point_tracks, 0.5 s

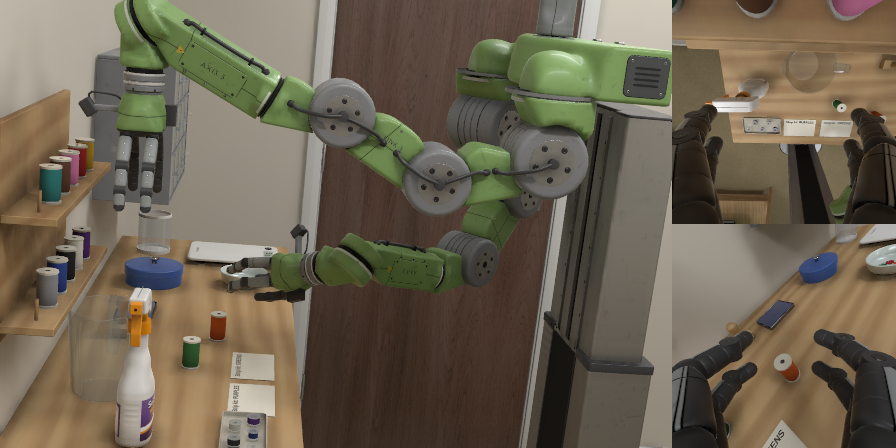R -166 111 1858, -80 19 57, 60 25 76, 59, tips 18 -38 147, 18 37 146, -18 37 146, -18 -37 146. L -292 -46 1465, -9 97 22, -7 -22 97, 126, tips 18 74 147, 18 -74 147, -18 -74 147, -18 74 147. Camera 645, 9 -97 -22
0: (295.9, 271.7, 1.789)
1: (232.0, 277.8, 1.828)
2: (260.2, 286.4, 1.888)
3: (0.018, -0.038, 0.147)
4: (0.018, 0.037, 0.146)
5: (-0.018, 0.037, 0.146)
6: (-0.018, -0.037, 0.146)
10: (141.8, 111.1, 1.439)
11: (144.0, 182.8, 1.536)
12: (131.5, 201.9, 1.394)
13: (0.018, 0.074, 0.147)
14: (0.018, -0.074, 0.147)
15: (-0.018, -0.074, 0.147)
16: (-0.018, 0.074, 0.147)

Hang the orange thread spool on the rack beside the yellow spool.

0: (305.1, 293.1, 1.815)
1: (237.5, 301.2, 1.825)
2: (257.5, 298.2, 1.898)
3: (0.018, -0.037, 0.147)
4: (0.018, 0.038, 0.146)
5: (-0.018, 0.038, 0.146)
6: (-0.018, -0.038, 0.146)
10: (142.0, 111.0, 1.439)
11: (144.0, 182.7, 1.536)
12: (131.5, 201.8, 1.394)
